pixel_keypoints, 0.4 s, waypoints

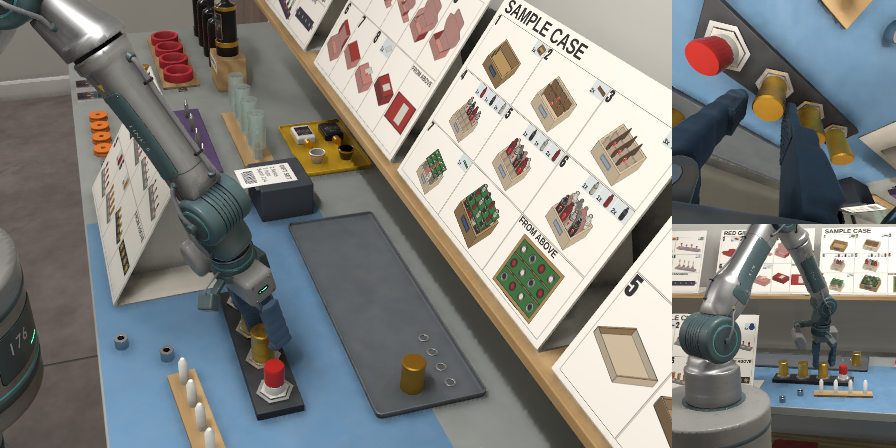R -122 156 1246, 17 71 68, -68 -42 60, 45. Base. Camera 881, 2 -84 -54

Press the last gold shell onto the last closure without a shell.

R414550483447641485419613484 B500500500
